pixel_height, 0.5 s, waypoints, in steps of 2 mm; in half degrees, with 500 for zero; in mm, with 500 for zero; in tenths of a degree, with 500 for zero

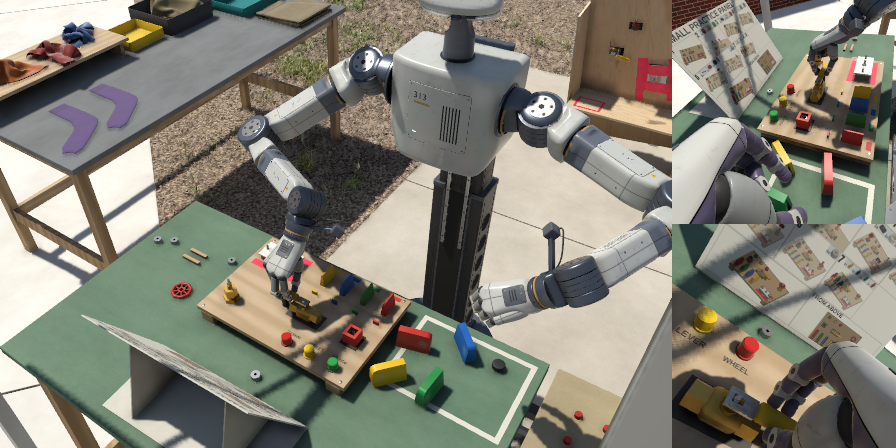R -139 1069 996, 0 100 -5, -58 -4 -81, 13, tips 15 31 125, 23 59 126, 6 60 125, -10 43 56, -22 42 51. L 276 913 811, -5 87 49, 99 0 10, 14, tips 15 -26 125, 15 -67 126, 7 -43 74, -10 -40 66, -21 -39 59. Base. Camera 2013, -2 65 76, 100 3 0

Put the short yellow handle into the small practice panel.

R289293468500500500487t502514496i499491497m500495498r500500500l500500500 L487302550500500500499t500500500i500500500m499500500r500500500l500500500 B500500500
